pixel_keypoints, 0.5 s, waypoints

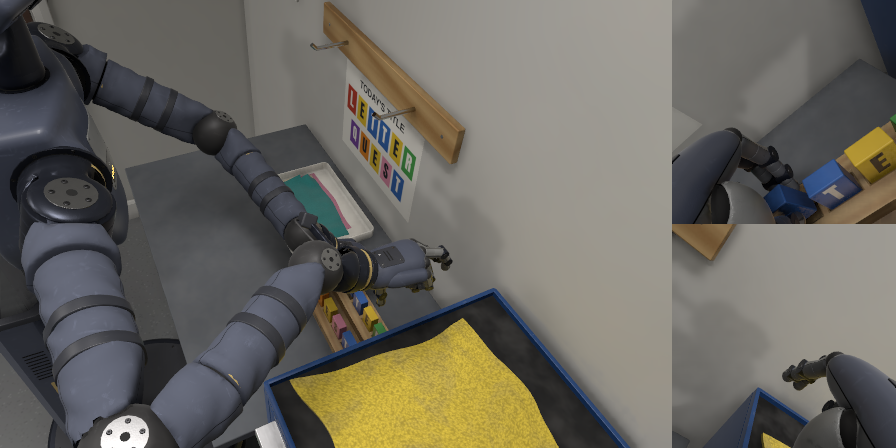R 122 92 863, 34 52 78, 84 -54 -1, 96, tips 15 -12 123, 24 106 124, 7 106 126, -10 40 66, -22 39 59. L 38 132 1172, -1 67 74, -91 29 -28, 13, tips 16 -33 125, 24 -61 125, 7 -60 125, -10 -43 56, -22 -42 51. Base. Camera 1011, 4 -69 -72

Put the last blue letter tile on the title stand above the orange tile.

R554530500544611500603554500t500500500i500500500m500500500r500500500l500500500 L520544493512591501521587498t502485496i499507498m499508496r500500500l500500500 B500500500
